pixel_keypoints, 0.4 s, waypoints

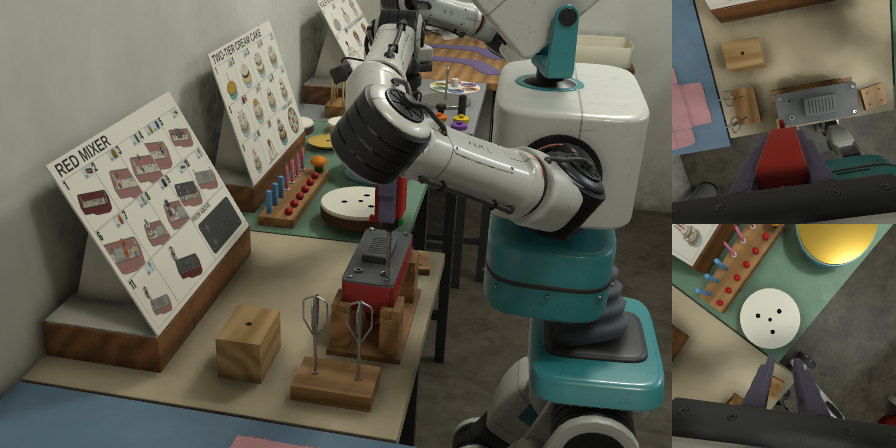R 121 -196 1654, -1 91 41, 96 -11 27, 30. L 81 -25 1209, -2 91 41, 26 -39 88, 42. Base. Camera 1549, 1 -91 -41

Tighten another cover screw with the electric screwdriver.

R560268501546357500569354500 L556365502556470498549490506 B500500500
